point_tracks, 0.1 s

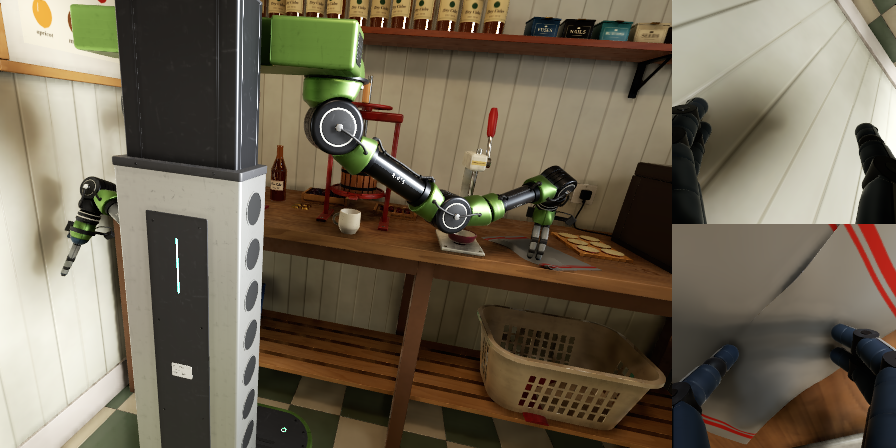R 629 81 1092, -10 95 29, -43 22 -88, 83, tips 0 -51 146, 12 50 147, -12 50 147. L -846 91 1092, -65 64 41, 29 71 -64, 126, tips 0 75 145, 12 -74 147, -12 -74 147. Camera 1263, 10 -95 -29
0: (542.8, 212.3, 1.057)
1: (531.4, 244.2, 1.137)
2: (533.7, 253.4, 1.047)
3: (0.000, -0.051, 0.146)
4: (0.012, 0.050, 0.147)
5: (-0.012, 0.050, 0.147)
10: (82.4, 227.8, 1.043)
11: (64.0, 269.9, 1.045)
12: (73.8, 234.8, 1.139)
13: (0.000, 0.075, 0.145)
14: (0.012, -0.074, 0.147)
15: (-0.012, -0.074, 0.147)

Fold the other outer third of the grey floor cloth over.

0: (539.7, 212.9, 1.065)
1: (532.3, 245.3, 1.140)
2: (526.4, 252.6, 1.060)
3: (0.000, -0.052, 0.146)
4: (0.012, 0.049, 0.147)
5: (-0.012, 0.049, 0.147)
10: (82.6, 227.7, 1.043)
11: (64.2, 269.8, 1.045)
12: (74.0, 234.7, 1.139)
